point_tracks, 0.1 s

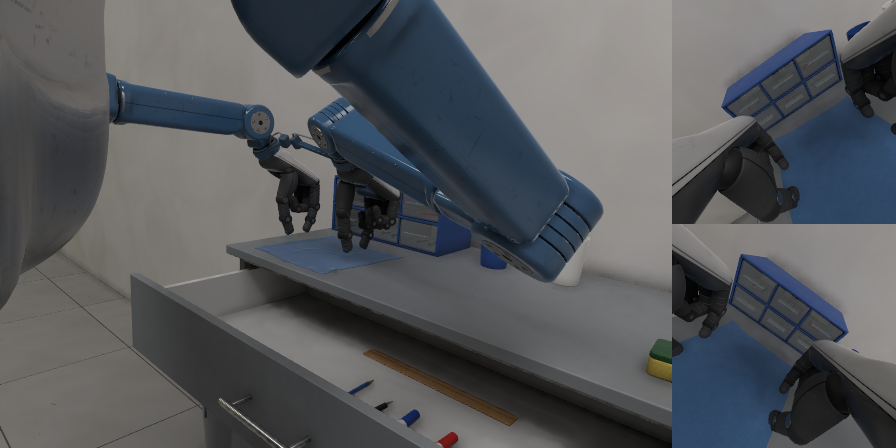R 45 38 1031, -10 97 22, 69 -9 72, 17, tips 21 39 177, 22 93 178, 8 62 106, -14 57 94, -30 55 85. L -94 3 1169, -2 99 15, -70 9 -71, 18, tips 21 -39 177, 22 -94 178, 8 -62 106, -14 -57 94, -30 -56 85. Camera 449, 5 -98 -20
0: (361.8, 186.5, 1.005)
1: (349.9, 241.5, 1.018)
2: (361.1, 239.5, 1.045)
3: (0.021, 0.039, 0.177)
4: (0.022, 0.093, 0.178)
5: (0.008, 0.062, 0.106)
6: (-0.014, 0.057, 0.094)
7: (-0.030, 0.055, 0.085)
10: (297.6, 175.9, 1.151)
11: (291.4, 225.1, 1.155)
12: (302.9, 223.6, 1.182)
13: (0.021, -0.039, 0.177)
14: (0.022, -0.094, 0.178)
15: (0.008, -0.062, 0.106)
16: (-0.014, -0.057, 0.094)
17: (-0.030, -0.056, 0.085)

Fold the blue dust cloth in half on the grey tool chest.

0: (362.0, 187.0, 1.004)
1: (350.2, 241.9, 1.019)
2: (361.4, 239.7, 1.046)
4: (0.023, 0.094, 0.178)
6: (-0.015, 0.057, 0.094)
7: (-0.030, 0.056, 0.085)
10: (296.9, 176.2, 1.151)
11: (291.5, 225.4, 1.159)
12: (302.8, 223.5, 1.185)
14: (0.023, -0.094, 0.178)
15: (0.009, -0.062, 0.106)
17: (-0.029, -0.056, 0.085)
